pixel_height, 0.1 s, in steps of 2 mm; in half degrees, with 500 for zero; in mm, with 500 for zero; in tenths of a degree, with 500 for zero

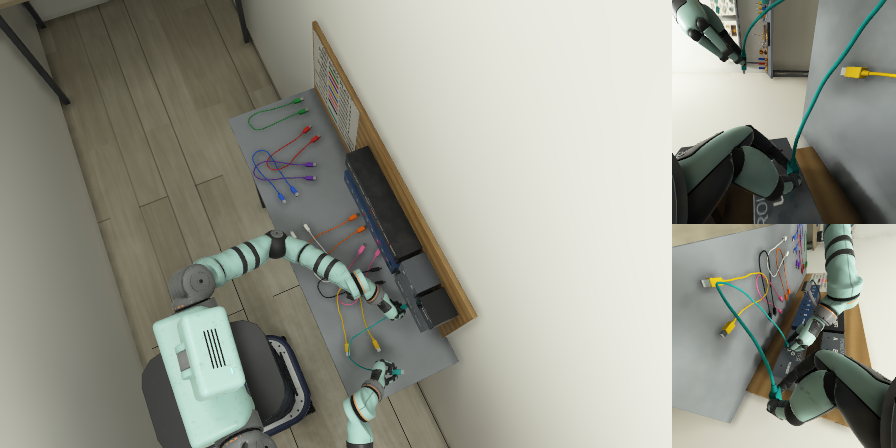R 203 1551 114, 71 71 2, -3 -1 100, 4, tips 13 28 104, 13 52 105, 6 38 52. L 240 1604 315, 64 72 25, -46 9 89, 3, tips 14 -29 104, 13 -51 105, 6 -38 53. Base. Camera 2576, 2 94 35, 100 -2 0

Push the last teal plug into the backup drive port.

R393371512500500500496t501512496i502488496m500500500 L402306485500500500497t502471485i506529484m500500500 B500500500
